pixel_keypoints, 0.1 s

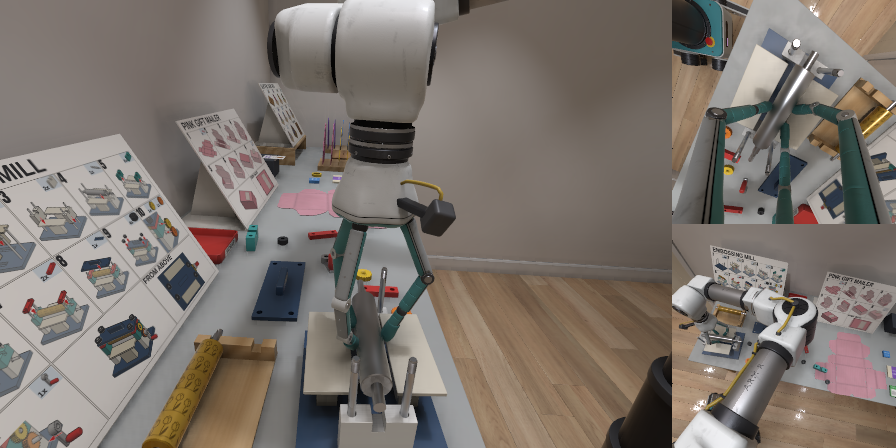R 31 124 401, -5 92 38, -100 -4 -4, 31, tips 0 -27 201, 16 11 198, -16 11 198. Base. Camera 364, 5 -92 -38

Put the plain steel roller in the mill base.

R535521506541660504511660506t500527492i493483495m506483495 B500500500
